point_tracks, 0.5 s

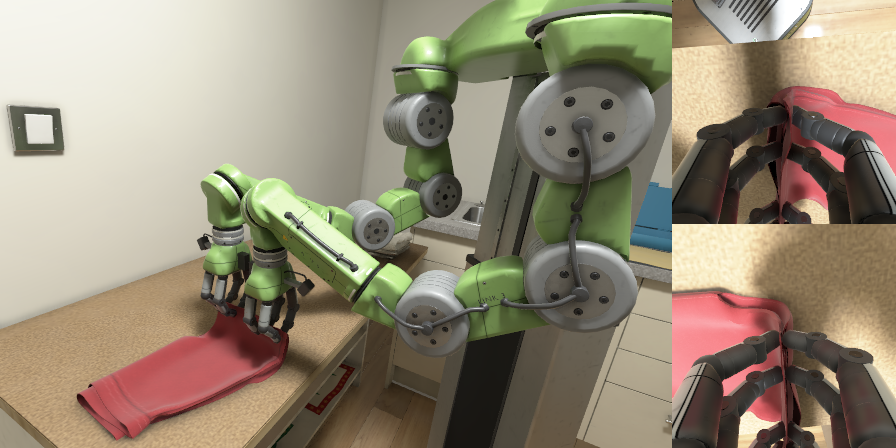R -222 174 738, -8 95 31, 55 -22 81, 0, tips 18 -9 145, 18 7 143, -18 8 144, -18 -7 143. L -121 204 677, -4 93 36, -55 28 -79, 0, tips 19 9 145, 18 -6 143, -18 -6 144, -18 6 144. Base. Camera 466, 10 -96 -28
0: (227.5, 253.3, 0.701)
1: (224.7, 308.3, 0.730)
2: (232.3, 304.4, 0.746)
3: (0.018, -0.009, 0.145)
4: (0.018, 0.007, 0.143)
5: (-0.018, 0.008, 0.144)
6: (-0.018, -0.007, 0.143)
10: (270.1, 274.3, 0.634)
11: (268.1, 332.2, 0.669)
12: (275.3, 326.8, 0.685)
13: (0.019, 0.009, 0.145)
14: (0.018, -0.006, 0.143)
15: (-0.018, -0.006, 0.144)
16: (-0.018, 0.006, 0.144)
base: (0.000, 0.000, 0.000)

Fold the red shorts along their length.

0: (222.1, 250.5, 0.687)
1: (220.2, 306.4, 0.718)
2: (228.1, 302.3, 0.734)
3: (0.018, 0.008, 0.135)
4: (0.018, -0.017, 0.130)
5: (-0.018, -0.017, 0.130)
6: (-0.018, 0.017, 0.129)
10: (263.7, 272.5, 0.618)
11: (263.7, 330.9, 0.656)
12: (271.1, 325.1, 0.672)
13: (0.019, -0.010, 0.135)
14: (0.018, 0.018, 0.130)
15: (-0.018, 0.019, 0.129)
16: (-0.018, -0.019, 0.130)
